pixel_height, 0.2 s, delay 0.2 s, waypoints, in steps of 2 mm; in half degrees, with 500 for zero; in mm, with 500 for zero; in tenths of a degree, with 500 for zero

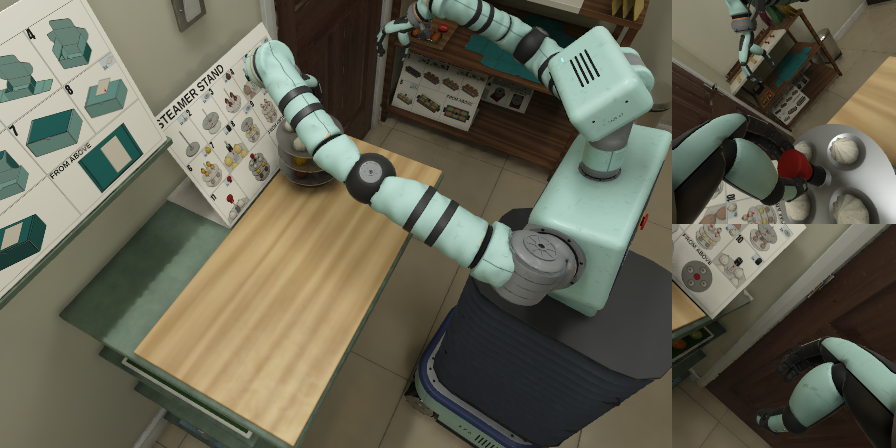R 156 769 1113, 0 100 0, -88 0 47, 43, tips 13 12 104, 20 67 105, 5 68 106. L -55 737 854, 0 100 0, -51 0 -86, 28, tips 12 -20 104, 20 -61 105, 5 -60 104. Base. Camera 1795, 1 81 59, 100 -1 0

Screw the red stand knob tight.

R391054513500500499499t500500500i500500500m500499500 L307110529500480501507t500503500i500496500m500496500 B500500500
